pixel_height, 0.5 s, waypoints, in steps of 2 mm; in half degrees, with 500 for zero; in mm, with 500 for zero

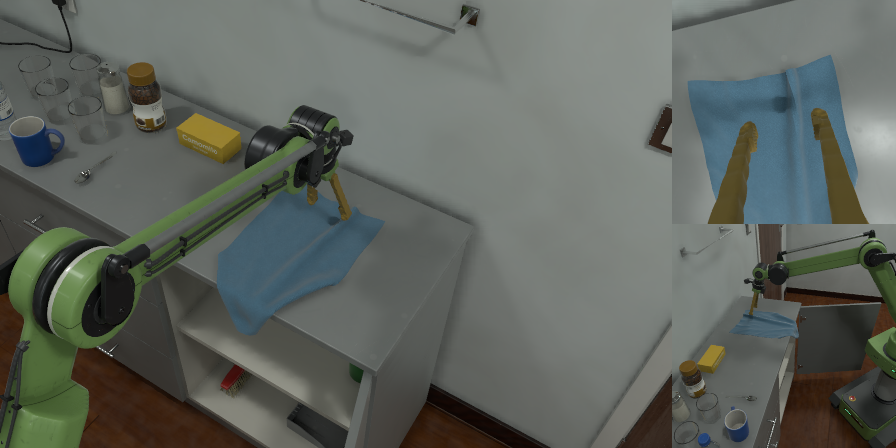R 17 1015 1031, 14 97 22, 85 0 -53, 68. Camera 1893, 2 72 69, 100 -3 0

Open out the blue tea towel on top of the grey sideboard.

R329208433500500500500
